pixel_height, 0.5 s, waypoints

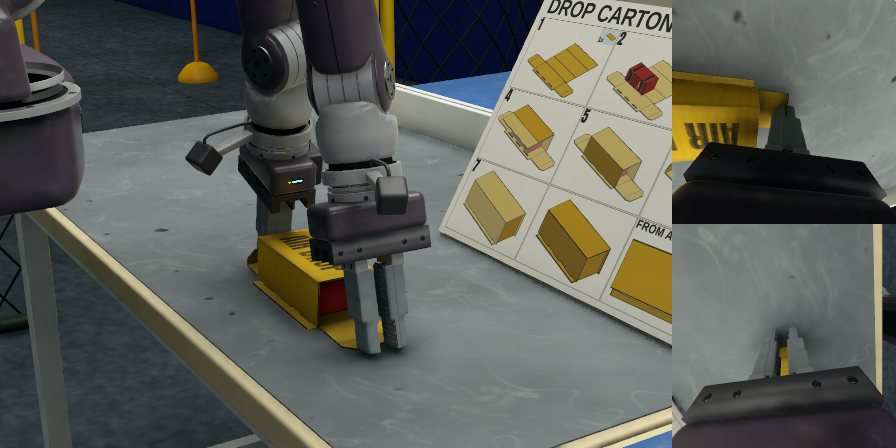R 26 401 913, 9 98 -18, -91 0 -42, 16. L -82 395 1141, -10 97 23, -42 -25 87, 1. Base. Camera 416, -1 31 95, 100 3 0

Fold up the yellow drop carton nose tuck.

R378330017500500500500 L271247021500500500501 B500500500
